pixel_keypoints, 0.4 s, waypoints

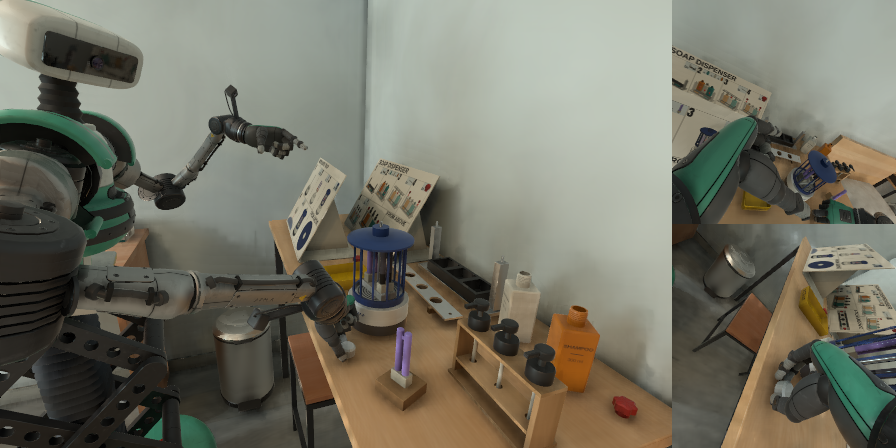R 8 234 648, 32 88 34, -13 -32 94, 21, tips 16 28 124, 23 62 125, 6 67 126, -10 41 61, -22 40 56. L -136 -194 879, 46 60 -66, -87 17 -46, 72, tips 15 12 123, 15 -106 124, 6 -44 74, -10 -40 67, -21 -39 60. Camera 442, 0 -95 -31

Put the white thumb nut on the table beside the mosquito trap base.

R482594491506687482502658501t500492500i500510501m500507500r500500501l500500501 L431357500431388502462384498t500500500i500500500m500500500r500500500l500500501
